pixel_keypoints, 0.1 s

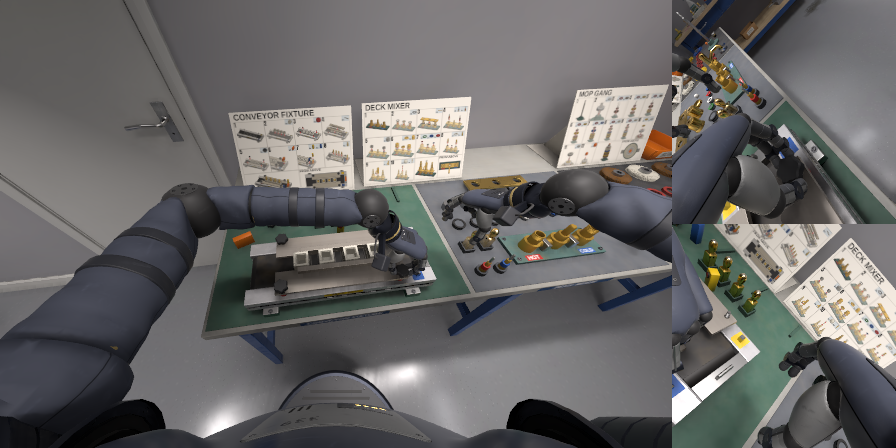R 308 8 554, 0 64 77, -42 -70 58, 68, tips 15 5 124, 23 89 125, 7 88 126, -10 40 66, -21 39 60. L 165 111 560, -1 64 77, -100 -4 3, 24, tips 23 -28 124, 23 -69 125, 5 -64 125, -10 -42 56, -22 -42 51. Base. Head 0 50. Camera 601, 0 -64 -77

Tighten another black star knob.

R647449498635522502611488495t500500500i500500500m500501500r500500500l500500500 L578525495559563501570569491t492467487i498519494m500515493r500499499l501501501 B500500500
